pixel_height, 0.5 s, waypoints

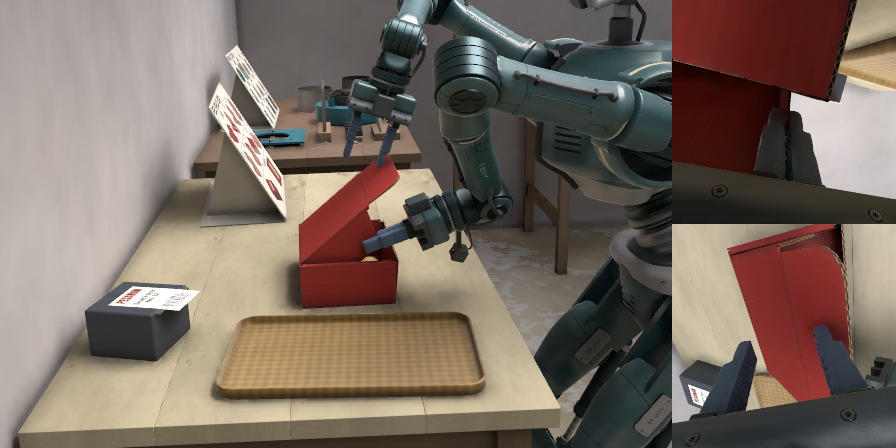R 37 317 1431, -34 94 -2, 94 34 5, 50. L 39 435 1289, -94 33 -6, 8 3 -100, 2. Base. Camera 538, -1 30 96, 100 4 0

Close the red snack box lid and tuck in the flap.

R366178177500500501501 L369244101500500498498 B500500500
